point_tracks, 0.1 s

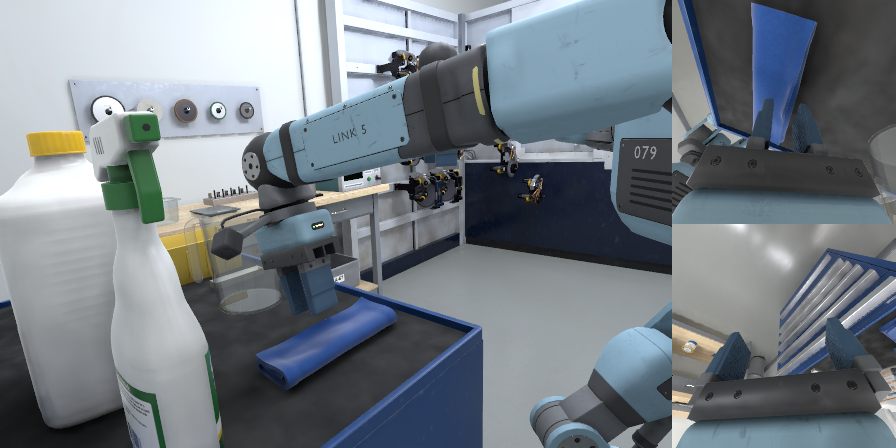R 203 -129 762, 8 97 21, -3 22 -98, 94. L -29 94 476, 27 96 1, -65 18 74, 27. Camera 244, -8 -97 -21
0: (437.2, 93.2, 0.737)
1: (432.2, 155.8, 0.818)
2: (445.8, 158.8, 0.706)
10: (285.0, 205.0, 0.475)
11: (300.4, 299.9, 0.493)
12: (323.6, 298.7, 0.459)

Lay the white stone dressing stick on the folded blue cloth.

0: (437.6, 93.0, 0.736)
1: (432.4, 155.7, 0.817)
2: (446.1, 158.7, 0.706)
10: (304.4, 184.0, 0.458)
11: (313.5, 281.7, 0.484)
12: (339.1, 282.6, 0.450)
